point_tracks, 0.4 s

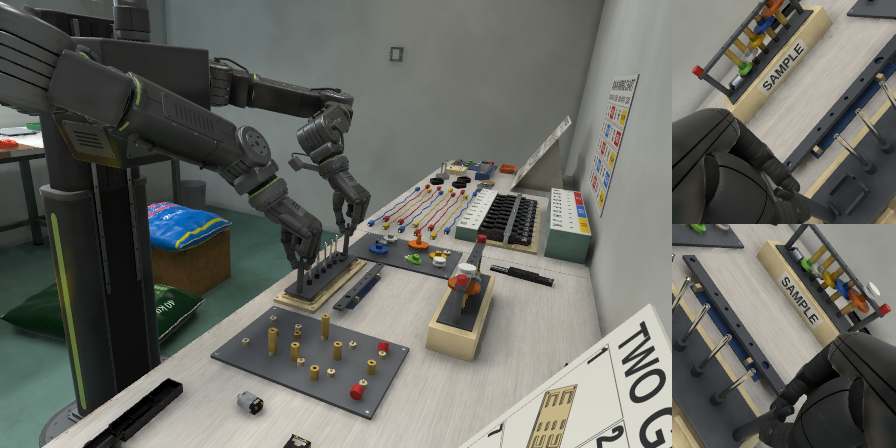R -58 66 727, -6 94 32, 99 10 -9, 1, tips 13 30 104, 14 49 105, 5 38 52, -9 36 47, -18 35 42. L 24 12 891, -6 94 33, -80 -24 54, 1, tips 13 -28 104, 14 -46 106, 5 -38 52, -9 -36 47, -18 -35 43. Base. Camera 377, 6 -94 -33
0: (302.8, 192.9, 0.688)
1: (293.9, 261.9, 0.728)
2: (306.1, 263.3, 0.726)
3: (0.013, 0.030, 0.104)
4: (0.014, 0.049, 0.105)
5: (0.005, 0.038, 0.052)
6: (-0.009, 0.036, 0.047)
7: (-0.018, 0.035, 0.042)
10: (351.0, 170.9, 0.852)
11: (342.8, 227.5, 0.896)
12: (351.3, 230.0, 0.885)
13: (0.013, -0.028, 0.104)
14: (0.014, -0.046, 0.106)
15: (0.005, -0.038, 0.052)
16: (-0.009, -0.036, 0.047)
17: (-0.018, -0.035, 0.043)
base: (0.000, 0.000, 0.000)

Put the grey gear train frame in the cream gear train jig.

0: (303.4, 194.6, 0.688)
1: (294.7, 263.6, 0.727)
2: (306.5, 264.9, 0.726)
3: (0.013, 0.039, 0.101)
4: (0.014, 0.040, 0.102)
6: (-0.009, 0.035, 0.047)
10: (351.6, 172.1, 0.852)
11: (343.6, 228.7, 0.896)
12: (351.6, 231.1, 0.885)
13: (0.014, -0.037, 0.101)
14: (0.015, -0.037, 0.102)
15: (0.005, -0.038, 0.053)
16: (-0.009, -0.037, 0.046)
17: (-0.018, -0.034, 0.043)
